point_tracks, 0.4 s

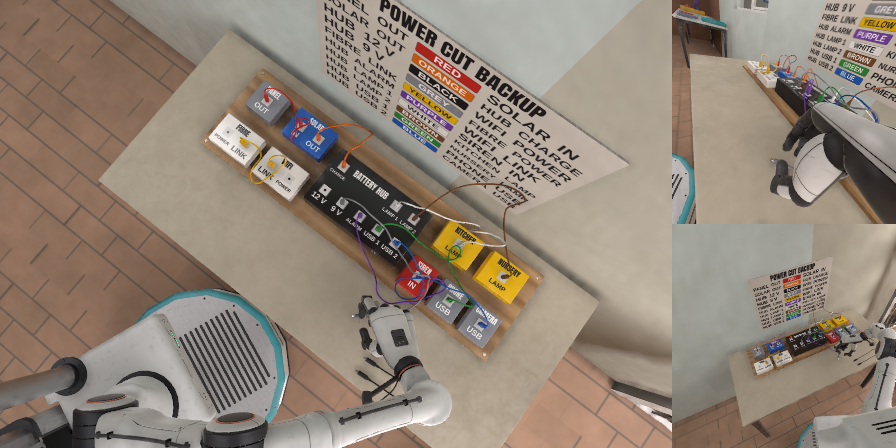R 67 254 1204, -36 6 93, -7 -100 4, 8, tips 25 46 155, 25 88 157, 9 61 105, -14 57 94, -30 55 84. Base. Camera 1277, 0 -15 -99
0: (382.1, 328.6, 1.092)
1: (361.4, 327.0, 1.204)
2: (360.6, 316.2, 1.205)
3: (0.025, 0.046, 0.155)
4: (0.025, 0.088, 0.157)
5: (0.009, 0.061, 0.105)
6: (-0.014, 0.057, 0.094)
7: (-0.030, 0.055, 0.084)
base: (0.000, 0.000, 0.000)

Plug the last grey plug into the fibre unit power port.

0: (384.4, 328.7, 1.097)
1: (362.8, 329.5, 1.207)
2: (362.0, 318.7, 1.209)
3: (0.024, 0.045, 0.155)
4: (0.025, 0.087, 0.157)
5: (0.009, 0.062, 0.105)
6: (-0.014, 0.057, 0.093)
